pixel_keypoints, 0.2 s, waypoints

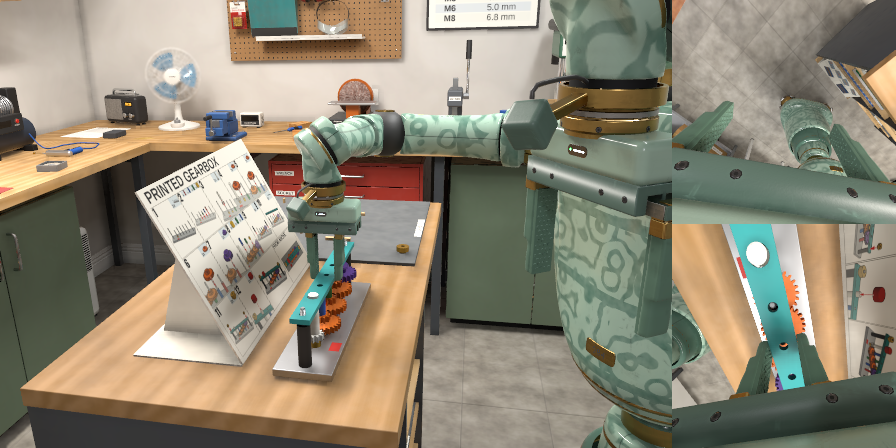R -16 78 1005, 3 95 31, -97 -5 22, 30. L 195 47 467, 3 95 31, -34 -29 89, 110. Base. Camera 490, -3 -95 -31

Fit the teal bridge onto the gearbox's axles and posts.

R486467499499571500476569498 L767356502 B500500500
